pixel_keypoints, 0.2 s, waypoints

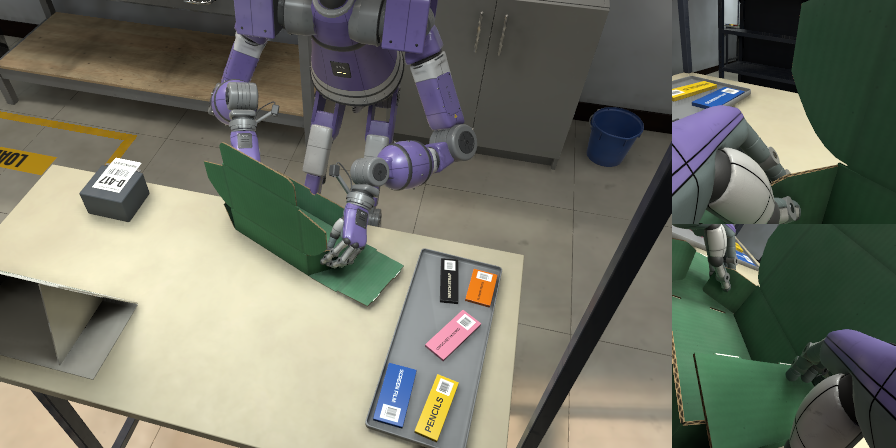R -206 -90 1489, -5 83 55, 16 55 -82, 86, tips 16 7 125, 20 103 122, 4 111 119, -12 115 117. L -22 78 1372, -60 72 35, -28 -60 75, 0, tips 15 -39 124, 21 -52 126, 4 -51 125, -13 -48 121. Base. Camera 1916, -2 -67 -74

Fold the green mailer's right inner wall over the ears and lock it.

R413379500414433494417458504t500513501i500487505m500491505r500493503 L522493500t500472486i498526486m500501500r502505498 B500500500
